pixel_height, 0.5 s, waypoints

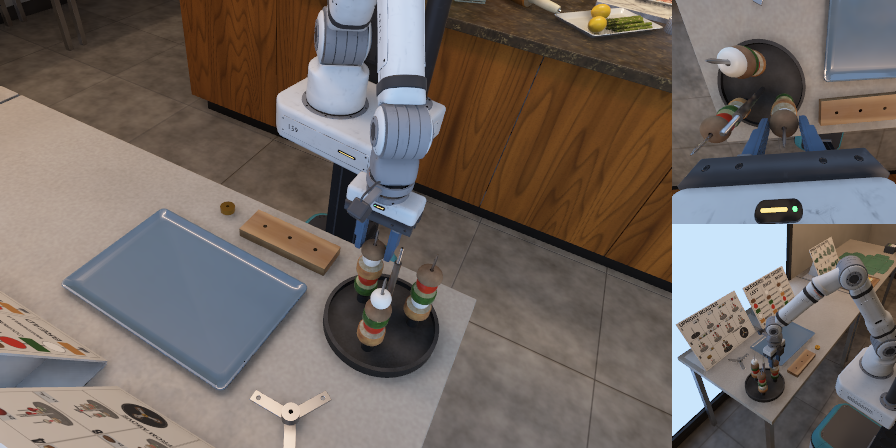R 120 553 521, 0 100 0, -88 0 48, 42. Base. Camera 708, 7 70 71, 99 -10 0

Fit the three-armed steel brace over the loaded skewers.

R374246153500500500512 B500500500
